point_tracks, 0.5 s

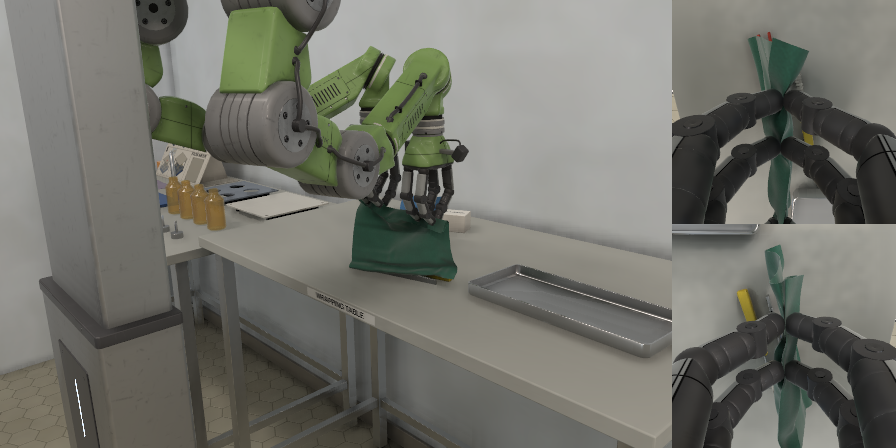R 171 -18 1138, 4 96 27, -78 19 -59, 0, tips 19 -6 148, 18 9 148, -18 7 148, -18 -7 148. L 83 -53 1246, 4 96 27, 79 -20 58, 0, tips 18 7 147, 18 -8 147, -18 -9 147, -18 5 147. Base. Camera 1321, -4 -96 -27
0: (426.7, 149.4, 1.106)
1: (430.4, 212.5, 1.143)
2: (422.9, 214.5, 1.132)
3: (0.019, -0.006, 0.148)
4: (0.018, 0.009, 0.148)
5: (-0.018, 0.007, 0.148)
6: (-0.018, -0.007, 0.148)
10: (374.2, 138.3, 1.213)
11: (379.3, 196.3, 1.251)
12: (372.0, 198.0, 1.240)
13: (0.018, 0.007, 0.147)
14: (0.018, -0.008, 0.147)
15: (-0.018, -0.009, 0.147)
16: (-0.018, 0.005, 0.147)
base: (0.000, 0.000, 0.000)

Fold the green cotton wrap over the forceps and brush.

0: (422.5, 142.0, 1.094)
1: (426.0, 205.9, 1.133)
2: (418.4, 207.8, 1.121)
3: (0.018, 0.013, 0.138)
4: (0.018, -0.019, 0.133)
5: (-0.018, -0.020, 0.132)
6: (-0.018, 0.019, 0.133)
10: (366.4, 133.9, 1.201)
11: (371.7, 192.6, 1.239)
12: (364.2, 194.3, 1.227)
13: (0.018, -0.011, 0.138)
14: (0.018, 0.017, 0.134)
15: (-0.018, 0.016, 0.134)
16: (-0.018, -0.020, 0.133)
